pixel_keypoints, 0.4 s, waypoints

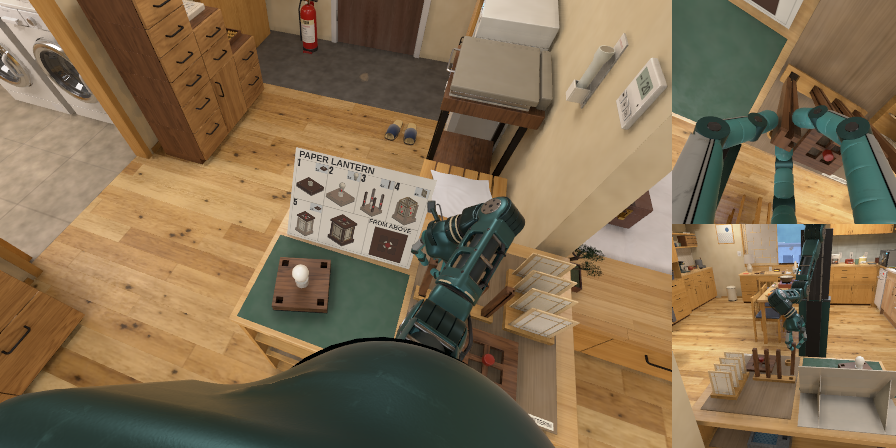R 239 99 816, -1 56 83, 94 28 -18, 19, tips 0 -15 151, 16 9 152, -17 10 153. Base. Camera 946, 0 -56 -83

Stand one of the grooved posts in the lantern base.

R537524474527559475536563480t500500500i495497498m505497498 B500500500
